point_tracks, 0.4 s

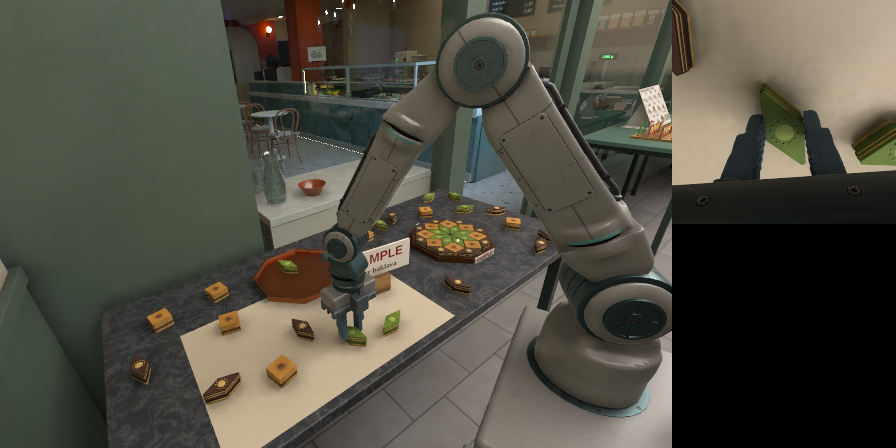R 32 229 714, 6 90 44, 81 -30 50, 30. Base. Camera 1415, -6 -90 -44
0: (347.4, 283.1, 0.661)
1: (340.6, 333.2, 0.702)
2: (358.6, 322.7, 0.727)
base: (0.000, 0.000, 0.000)

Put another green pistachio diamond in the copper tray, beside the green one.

0: (331.2, 260.9, 0.666)
1: (325.4, 311.0, 0.709)
2: (343.5, 303.2, 0.728)
